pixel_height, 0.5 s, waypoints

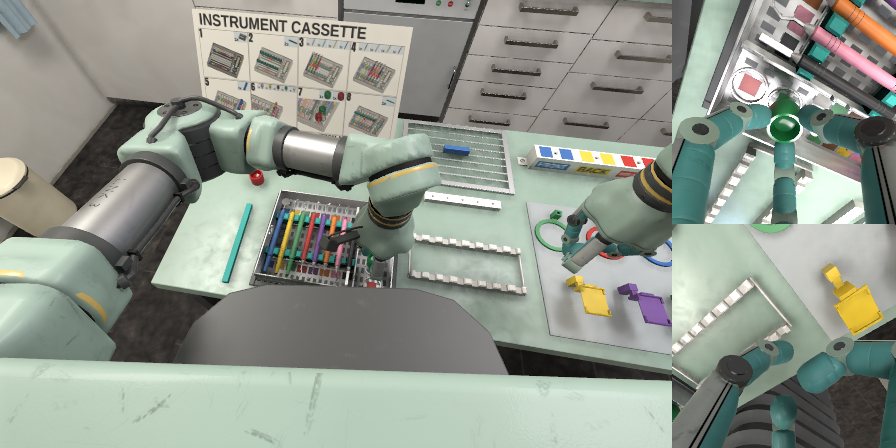R 364 429 209, 0 100 0, 21 0 -98, 10, tips 0 0 147, 17 10 108, -17 9 108. L 73 506 232, 0 100 0, -77 0 64, 24, tips 0 21 147, 18 -9 147, -17 -9 147. Base. Head 2 59. Camera 554, 0 86 51, 100 0 0

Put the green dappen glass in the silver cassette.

R572250125500500500501t500501500i500499500m500500500 L376258039500500500485t500496498i495504498m505504498 B500500500 E499499
